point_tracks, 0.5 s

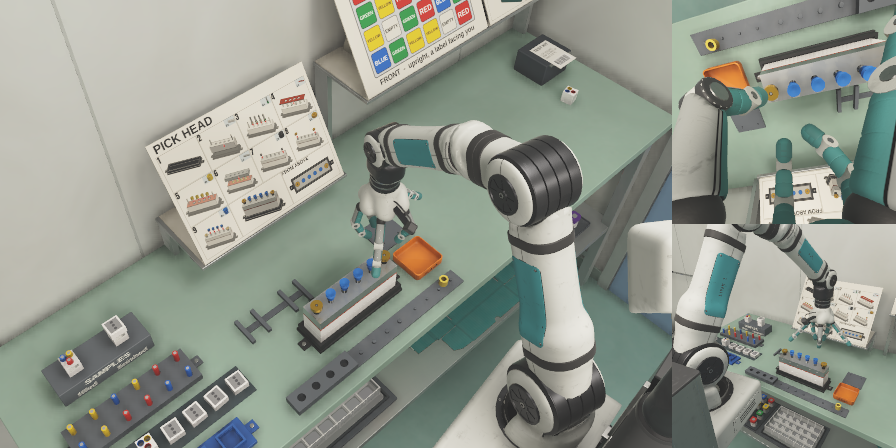R 95 15 1494, 0 63 78, -90 -33 28, 45, tips 0 -38 146, 113 -36 129, 16 22 147, -16 22 147, -113 -37 129. Camera 1409, 0 -63 -78
0: (383.0, 192.1, 1.401)
1: (394.6, 235.4, 1.485)
2: (366.1, 225.0, 1.503)
3: (0.000, -0.038, 0.146)
4: (0.113, -0.036, 0.129)
5: (0.016, 0.022, 0.147)
6: (-0.016, 0.022, 0.147)
7: (-0.113, -0.037, 0.129)

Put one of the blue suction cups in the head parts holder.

0: (371.1, 209.9, 1.436)
1: (377.2, 252.1, 1.519)
2: (361.3, 239.9, 1.540)
3: (0.000, -0.028, 0.147)
4: (0.113, -0.036, 0.128)
5: (0.014, 0.020, 0.147)
6: (-0.014, 0.020, 0.147)
7: (-0.113, -0.037, 0.128)
